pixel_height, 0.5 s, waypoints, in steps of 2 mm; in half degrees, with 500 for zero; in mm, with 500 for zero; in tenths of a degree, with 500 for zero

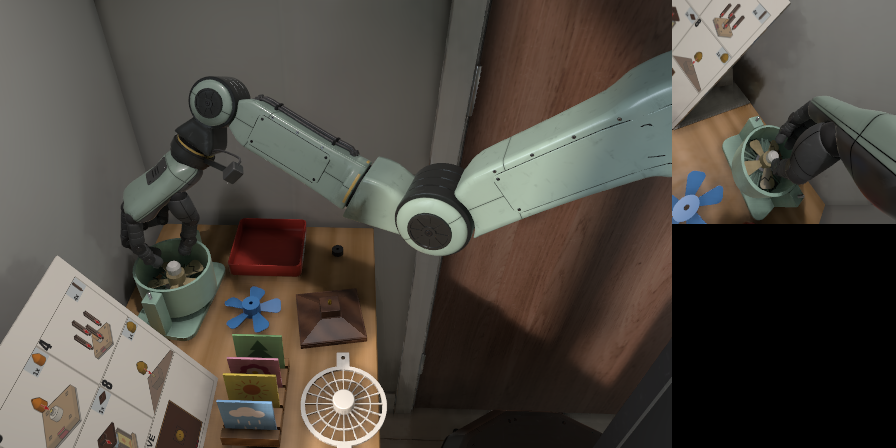R -273 557 584, 0 100 -1, -93 0 -37, 26, tips 19 34 148, 31 79 150, 8 79 149, -13 49 80. Base. Camera 1426, 0 65 76, 100 0 0

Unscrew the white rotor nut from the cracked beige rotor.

R172262419501500500501t500500500i500500500m500500500r500500501 B500500500
